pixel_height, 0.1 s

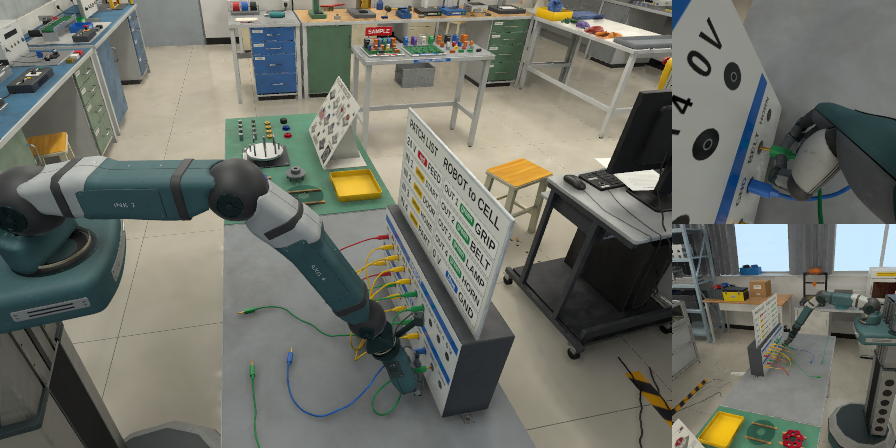R 196 832 596, 52 64 56, 9 62 -78, 2, tips 18 34 107, 19 57 108, 7 45 63. Base. Camera 889, 1 58 81, 100 -1 0

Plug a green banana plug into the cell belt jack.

R419369061500500506498t501515492i503486491m500500500 B500500500
